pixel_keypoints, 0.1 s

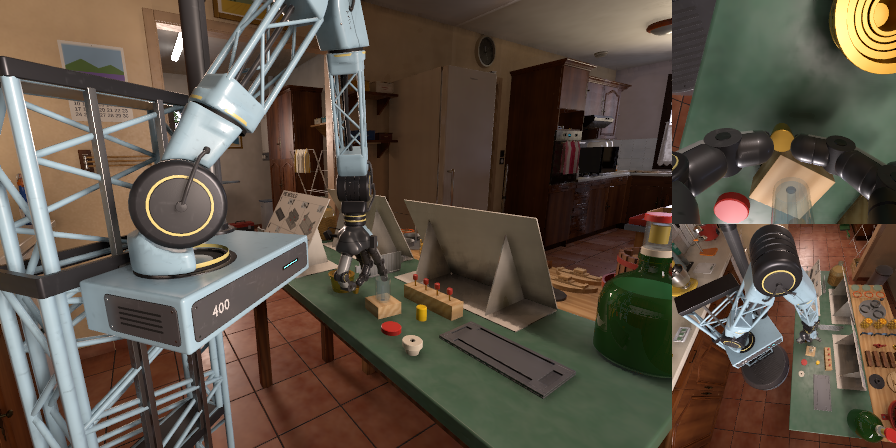R 56 173 889, 3 98 20, 61 -18 77, 12, tips 0 -20 158, 30 107 170, 0 15 161, -30 105 171. Base. Camera 1210, -3 -98 -21

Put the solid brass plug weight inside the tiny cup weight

R518524498517588504521585493t500509495i500494503m500487493r500495502 B500500500
